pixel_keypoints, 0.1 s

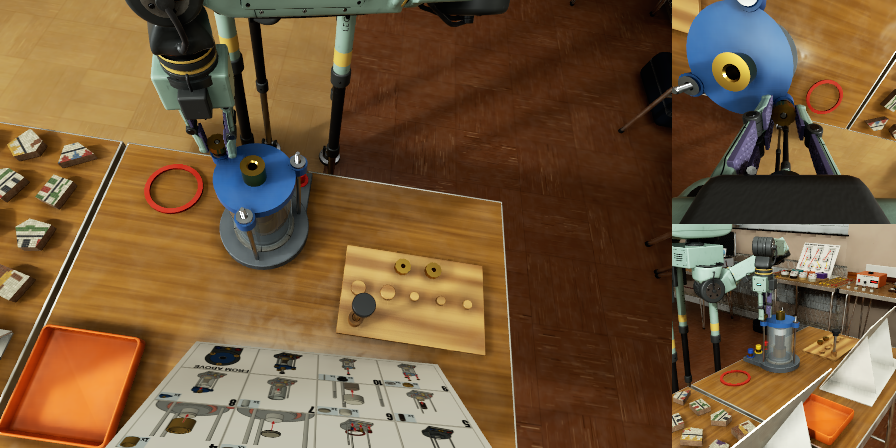R -178 -125 565, -8 42 90, -99 9 -13, 27. Base. Camera 1457, 8 -42 -90

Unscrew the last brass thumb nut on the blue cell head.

R361280498392365503370381494 B500500500
